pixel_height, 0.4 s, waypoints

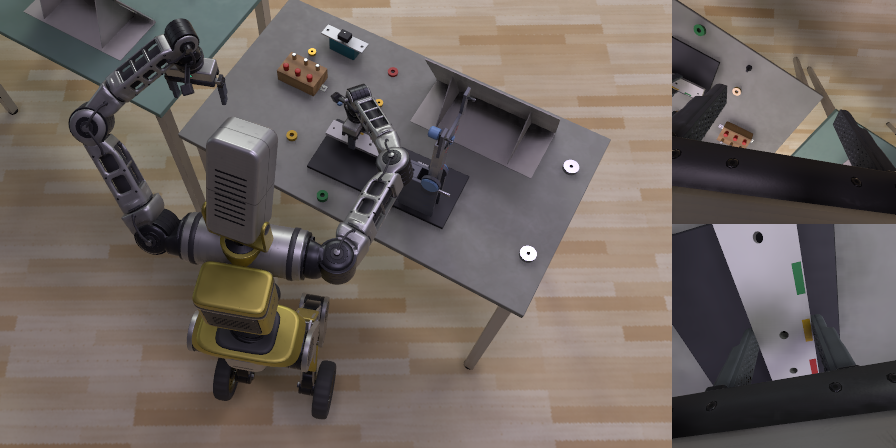R 45 1766 1166, -1 100 0, 47 0 88, 54. L -347 1354 1019, 0 100 0, -98 0 18, 110. Base. Camera 1826, -1 90 44, 100 1 0

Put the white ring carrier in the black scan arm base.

R356139046500500499490 L199095472
